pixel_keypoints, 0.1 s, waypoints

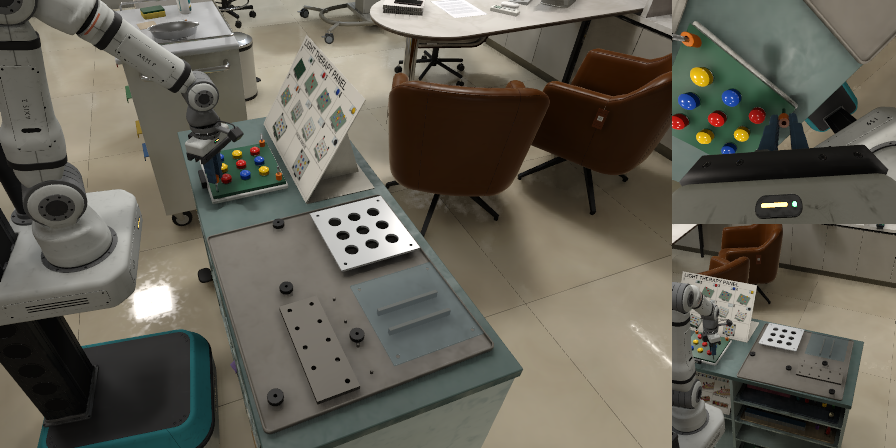R -298 -119 1189, -2 75 67, -40 60 -69, 14. Base. Camera 781, 1 -75 -66

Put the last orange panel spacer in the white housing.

R373372509383431504378437512
